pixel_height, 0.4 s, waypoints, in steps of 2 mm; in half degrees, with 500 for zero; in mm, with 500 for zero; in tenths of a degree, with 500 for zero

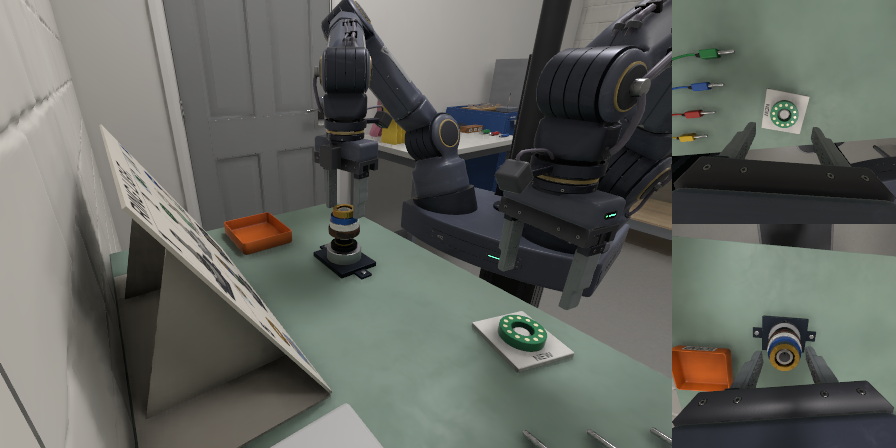R 15 228 589, 0 100 0, 68 0 -73, 61. L 249 239 368, 0 100 0, -39 0 92, 79. Base. Camera 1223, 0 41 91, 100 0 0

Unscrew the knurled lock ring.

R344205497500500500489 L535278491500499500500 B500500500
